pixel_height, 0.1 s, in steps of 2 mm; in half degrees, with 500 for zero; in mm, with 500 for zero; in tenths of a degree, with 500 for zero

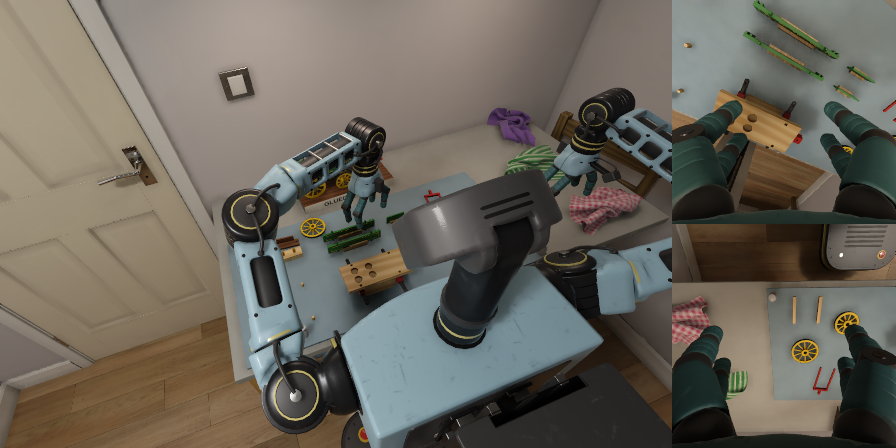R 492 594 599, 0 100 0, -94 0 -33, 112, tips 19 -66 131, 19 66 131, -19 66 131, -19 -66 131. L 27 625 611, 0 100 -1, 68 1 73, 77, tips 19 46 131, 19 -47 131, -19 -47 131, -19 47 131. Base. Camera 1629, -6 74 67, 100 8 0

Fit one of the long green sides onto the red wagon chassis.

R559193518 L360216482501453500480t500489500i500511500m500511500r500489500 B500500500
